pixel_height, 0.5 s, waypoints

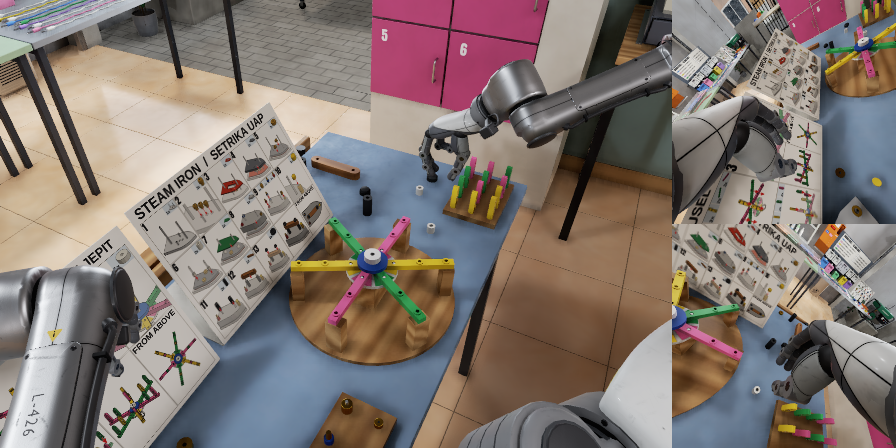R 202 619 873, 1 100 0, -80 1 59, 25, tips 15 30 134, 25 71 135, 7 71 135, -11 43 71. L -288 560 404, 0 100 0, 7 0 -100, 32, tips 15 -27 134, 25 -75 135, 7 -75 135, -11 -44 71. Base. Camera 804, -1 66 76, 100 2 0

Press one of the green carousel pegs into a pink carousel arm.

R464158128500486500501t500499500i500500500m500500500r500500500 L121349244500500500499t500501500i500501500m500500500r500500500 B500500500
